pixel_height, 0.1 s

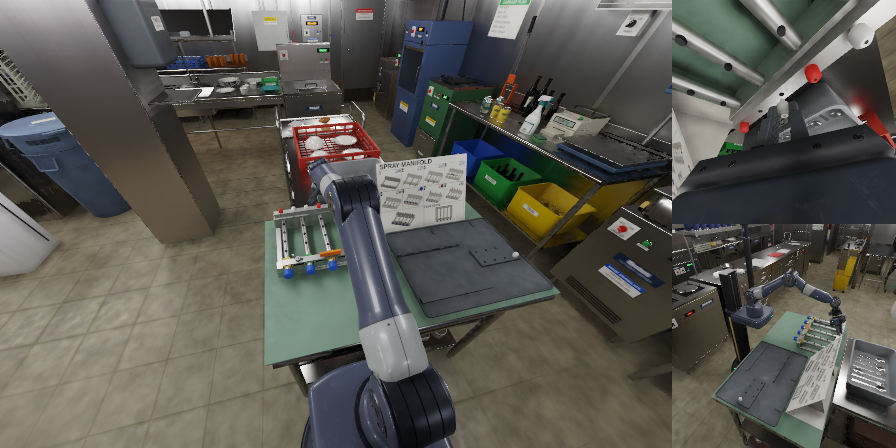R -24 592 775, 14 88 44, -96 0 30, 17. Base. Camera 721, 0 69 72, 100 0 0

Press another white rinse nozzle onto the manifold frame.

R330198129500500500483 B500500500
